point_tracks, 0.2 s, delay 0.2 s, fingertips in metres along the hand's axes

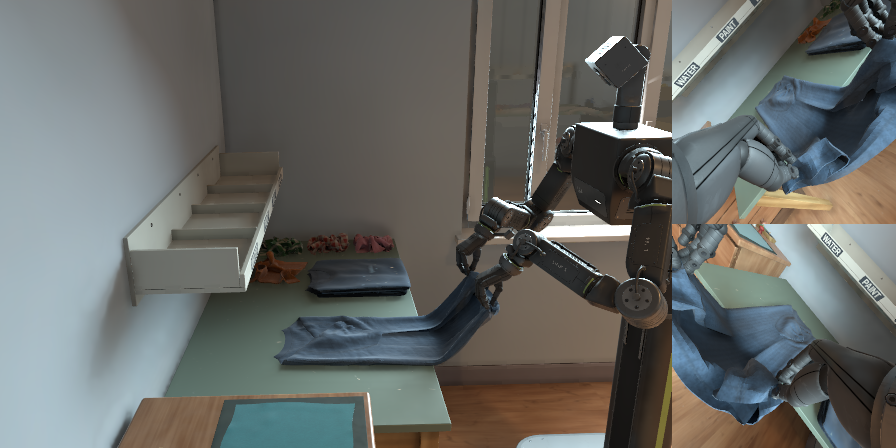R 397 144 1779, 2 95 31, -96 11 -26, 0, tips 12 33 105, 18 42 105, 4 41 106, -11 38 102, -23 40 92. L 402 209 1580, 2 95 31, 97 5 -23, 0, tips 13 -27 104, 18 -40 105, 3 -38 105, -10 -39 102, -23 -40 92. Base. Camera 867, -2 -95 -31
0: (469.3, 233.4, 1.742)
1: (470.4, 270.8, 1.782)
2: (464.4, 271.6, 1.777)
3 thumb: (0.012, 0.033, 0.105)
4 index: (0.018, 0.042, 0.105)
5 middle: (0.004, 0.041, 0.106)
6 ring: (-0.011, 0.038, 0.102)
7 little: (-0.023, 0.040, 0.092)
10: (488.6, 259.4, 1.543)
11: (489.9, 301.7, 1.577)
12: (482.1, 301.1, 1.582)
13 thumb: (0.013, -0.027, 0.104)
14 index: (0.018, -0.040, 0.105)
15 middle: (0.003, -0.038, 0.105)
16 ring: (-0.010, -0.039, 0.102)
17 little: (-0.023, -0.040, 0.092)
base: (0.000, 0.000, 0.000)

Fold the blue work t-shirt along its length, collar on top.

0: (468.6, 233.7, 1.742)
1: (469.8, 271.1, 1.782)
2: (463.8, 271.9, 1.777)
3 thumb: (0.018, 0.069, 0.083)
4 index: (0.015, 0.021, 0.094)
5 middle: (0.005, 0.029, 0.099)
10: (487.8, 259.8, 1.543)
11: (489.3, 302.1, 1.578)
12: (481.4, 301.5, 1.582)
13 thumb: (0.017, -0.061, 0.087)
14 index: (0.014, -0.021, 0.094)
15 middle: (0.005, -0.028, 0.099)
base: (0.050, 0.000, -0.002)
